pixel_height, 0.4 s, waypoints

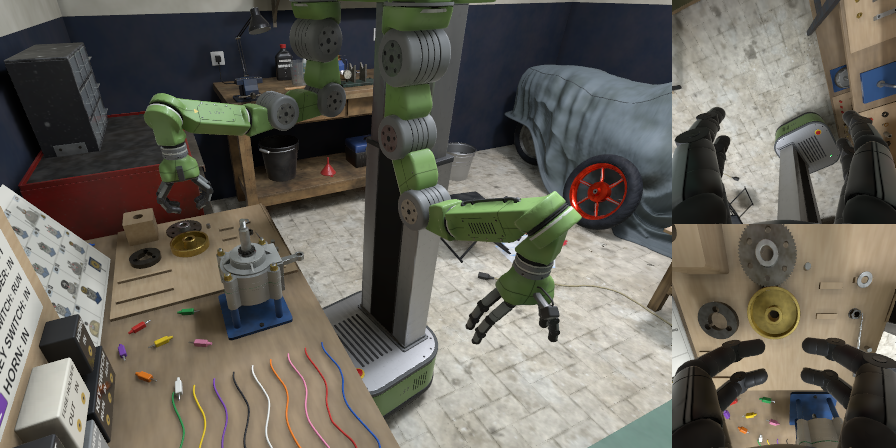R -399 502 902, 1 100 -1, 91 -1 42, 36, tips 18 -26 130, 18 26 131, -18 26 131, -18 -26 131. L 340 576 536, 0 100 0, -100 0 -3, 126, tips 18 74 147, 18 -74 147, -18 -74 147, -18 74 147. Base. Camera 645, 0 52 85, 100 1 0

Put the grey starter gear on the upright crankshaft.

R181213086501447501499t500500500i500500500m500500500r500501501 L510329070500500500500 B500500500
